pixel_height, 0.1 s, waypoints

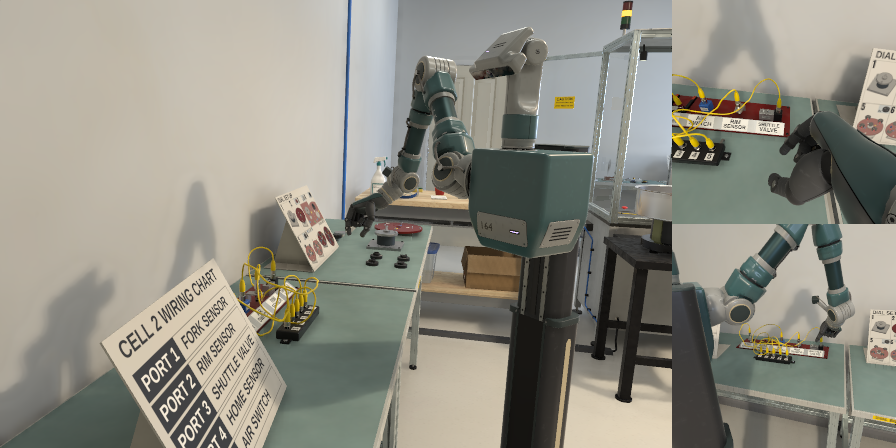R 70 324 1603, -24 87 -44, -89 -1 46, 15, tips 15 25 124, 15 68 125, 6 43 74, -10 40 66, -21 39 60. Base. Camera 535, 1 18 98, 100 -3 0

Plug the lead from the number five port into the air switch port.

done
